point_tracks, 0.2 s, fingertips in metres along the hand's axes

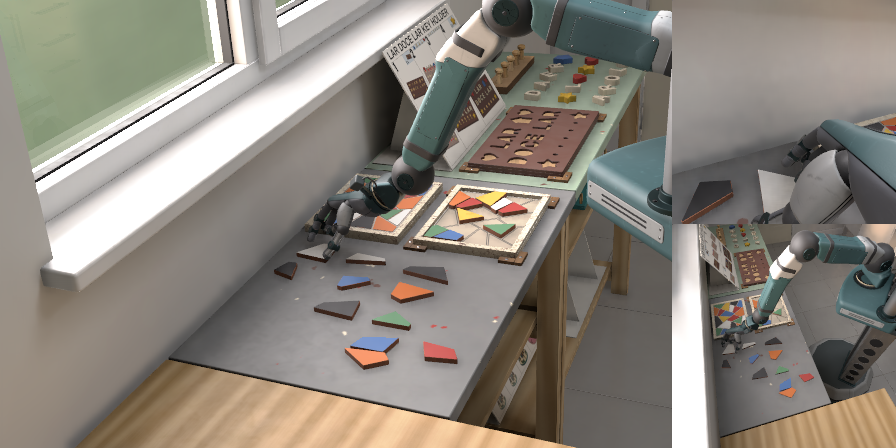R -29 37 1833, -53 84 13, -40 -38 84, 41, tips 15 8 124, 15 86 125, 6 43 74. Base. Camera 866, -8 -89 -44
0: (353.1, 188.7, 1.818)
1: (325.7, 249.2, 1.808)
2: (313.1, 236.4, 1.859)
3 thumb: (0.015, 0.008, 0.124)
4 index: (0.015, 0.086, 0.125)
5 middle: (0.006, 0.043, 0.074)
base: (0.000, 0.000, 0.000)

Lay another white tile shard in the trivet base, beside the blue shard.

0: (353.6, 191.0, 1.821)
1: (326.3, 251.4, 1.811)
2: (313.7, 238.5, 1.862)
5 middle: (0.007, 0.043, 0.075)
